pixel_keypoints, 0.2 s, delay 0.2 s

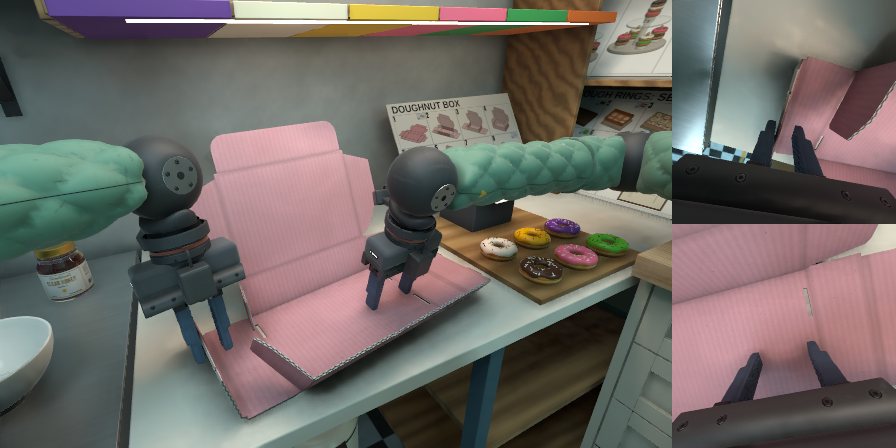R 87 112 573, -11 80 59, 83 -26 50, 60. L -152 147 431, 17 94 29, 80 -30 52, 23. Base. Camera 354, -4 -91 -40

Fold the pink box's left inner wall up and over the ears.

R568530514532628509571599513 L355555473386677488370689516
